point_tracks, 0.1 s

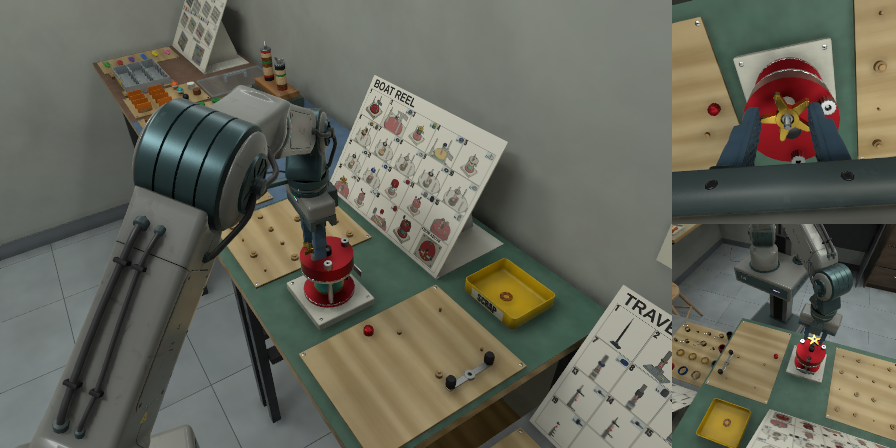R -39 36 925, 5 79 60, -42 -53 74, 41. Camera 731, -5 -79 -61
0: (308.0, 187.3, 0.853)
1: (320.2, 253.1, 0.903)
2: (307.1, 234.1, 0.947)

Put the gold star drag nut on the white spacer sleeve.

0: (307.4, 188.9, 0.855)
1: (311.6, 253.5, 0.908)
2: (314.2, 236.5, 0.946)
